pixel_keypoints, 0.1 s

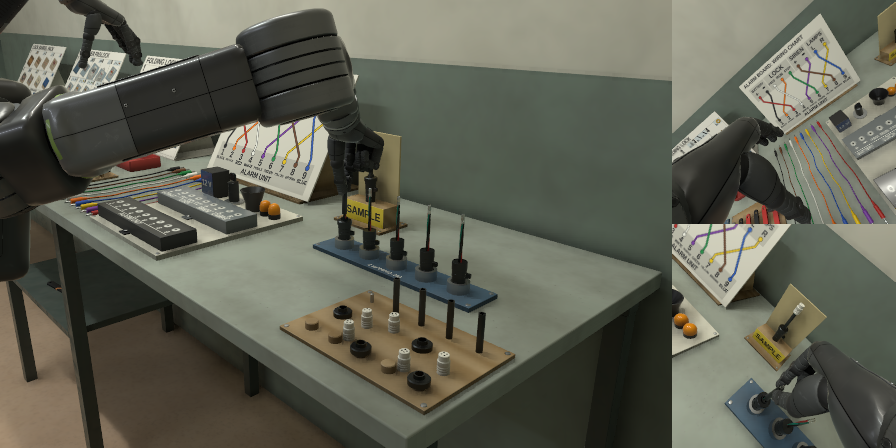R 16 -66 1052, -5 91 41, 51 -33 80, 0, tips 16 38 125, 17 56 127, 7 44 67, -10 42 59, -22 40 53. L -467 -338 1281, 0 95 32, -74 22 -64, 96, tips 15 12 123, 21 -106 124, 4 -106 125, -13 -107 122, -28 -104 102. Base. Camera 1197, 0 -95 -32

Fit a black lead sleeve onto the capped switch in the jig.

R513340501t500509498i501491497m500500500r500500500l501500500 L269165500 B500500500
